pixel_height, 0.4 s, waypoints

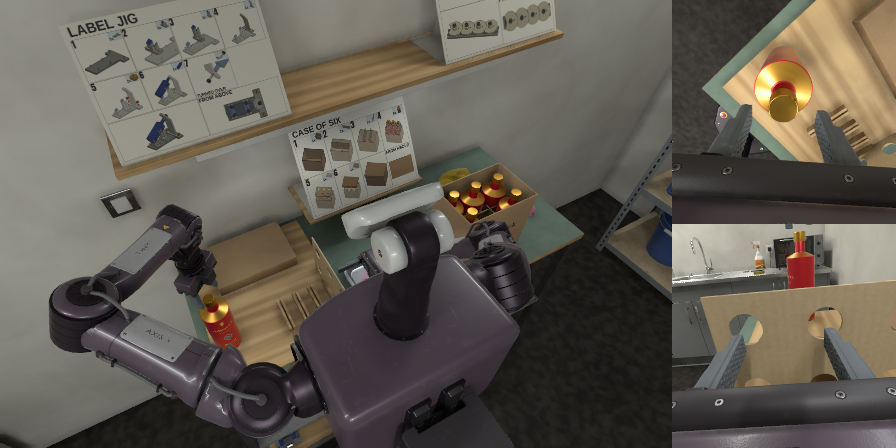R -6 1080 733, -89 0 -46, -46 0 89, 76. L -379 935 601, 0 100 0, 31 0 95, 61. Base. Camera 1214, -3 75 67, 100 4 0

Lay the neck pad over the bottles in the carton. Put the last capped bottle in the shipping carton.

R337282136 L210302231500500500500 B500500500
